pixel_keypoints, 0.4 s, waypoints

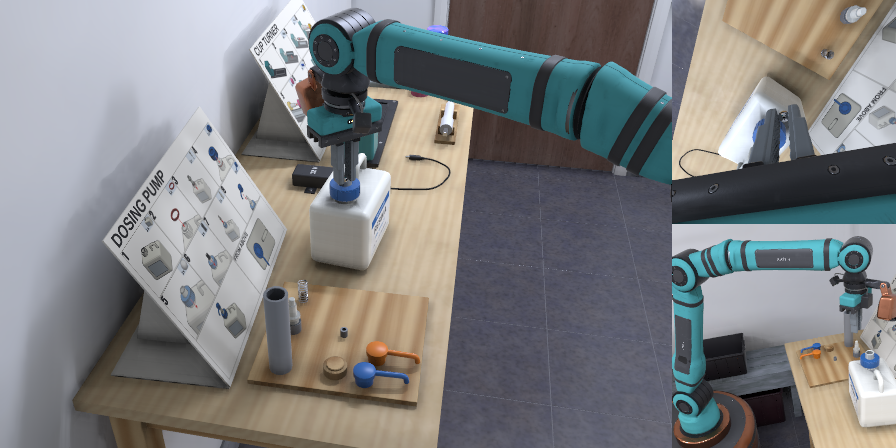R 14 -82 1153, 1 82 57, -86 29 -41, 11. Camera 815, -1 -82 -57

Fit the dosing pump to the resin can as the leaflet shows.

R508298547514392544501398546
